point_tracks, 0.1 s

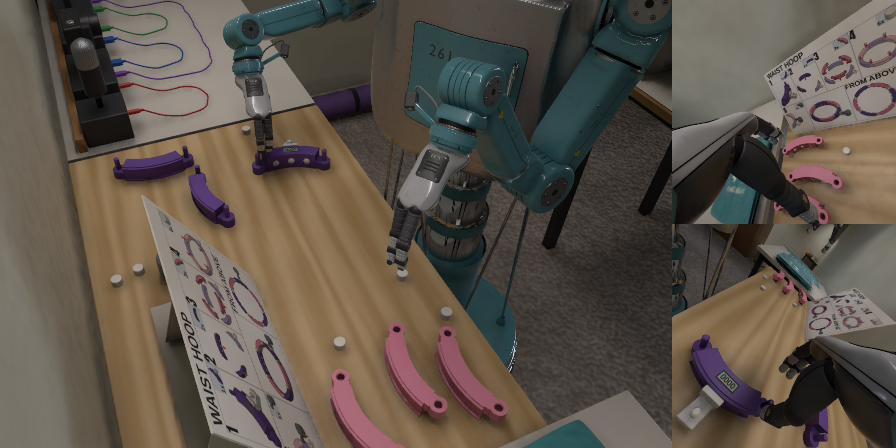R -157 -187 1333, -1 71 71, 20 69 -69, 54, tips 15 12 125, 21 81 126, 4 81 125. L 113 13 892, 0 71 70, 51 -60 61, 96, tips 15 12 123, 21 -106 124, 4 -106 125. Base. Camera 897, 0 -71 -70
0: (258.3, 89.4, 1.248)
1: (260.9, 127.0, 1.358)
2: (264.8, 147.3, 1.307)
3: (0.015, 0.012, 0.125)
4: (0.021, 0.081, 0.126)
5: (0.004, 0.081, 0.125)
10: (421.3, 168.2, 0.808)
11: (429.3, 208.6, 0.928)
12: (394.9, 257.4, 0.856)
13: (0.015, 0.012, 0.123)
14: (0.021, -0.106, 0.124)
15: (0.004, -0.106, 0.125)
base: (0.000, 0.000, 0.000)

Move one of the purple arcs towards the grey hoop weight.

0: (250.4, 93.5, 1.237)
1: (256.3, 130.9, 1.348)
2: (254.6, 151.9, 1.296)
10: (421.4, 168.1, 0.808)
11: (429.4, 208.5, 0.928)
12: (395.0, 257.3, 0.856)
